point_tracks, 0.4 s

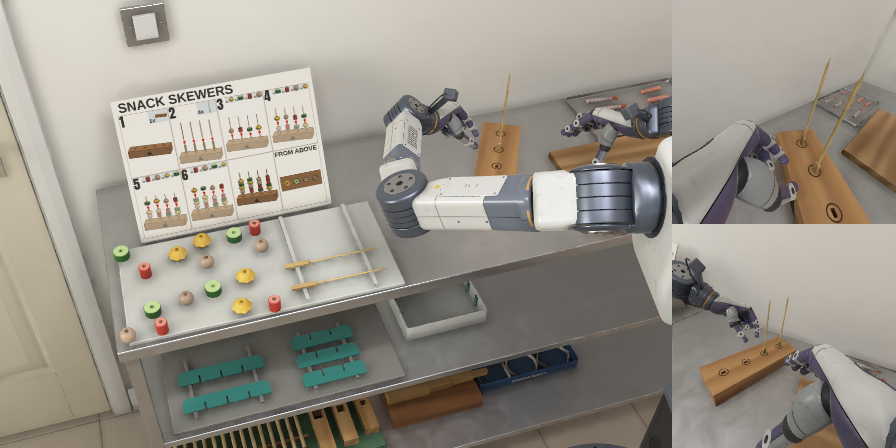R 511 -154 1747, -47 65 59, -30 -75 59, 96, tips 15 -12 123, 21 106 124, 4 106 125, -13 107 122, -28 104 102. L 312 -196 1898, 72 56 42, -17 71 -68, 13, tips 14 -27 125, 15 -66 125, 6 -44 74, -10 -40 66, -21 -39 59. Base. Camera 1261, -1 -72 -69
0: (618.4, 107.0, 1.676)
1: (593.3, 169.1, 1.713)
2: (566.8, 130.2, 1.781)
3: (0.015, -0.012, 0.123)
4: (0.021, 0.106, 0.124)
5: (0.004, 0.106, 0.125)
6: (-0.013, 0.107, 0.122)
7: (-0.028, 0.104, 0.102)
10: (437.6, 103.7, 1.848)
11: (472.4, 141.2, 1.887)
12: (473.2, 131.9, 1.909)
13: (0.014, -0.027, 0.125)
14: (0.015, -0.066, 0.125)
15: (0.006, -0.044, 0.074)
16: (-0.010, -0.040, 0.066)
17: (-0.021, -0.039, 0.059)
base: (0.000, 0.000, 0.000)

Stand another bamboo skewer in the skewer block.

0: (618.6, 107.0, 1.676)
1: (593.5, 169.2, 1.713)
2: (567.0, 130.3, 1.781)
10: (422.2, 103.6, 1.794)
11: (451.4, 145.4, 1.845)
12: (451.8, 136.5, 1.866)
13: (0.015, -0.029, 0.124)
14: (0.014, -0.066, 0.125)
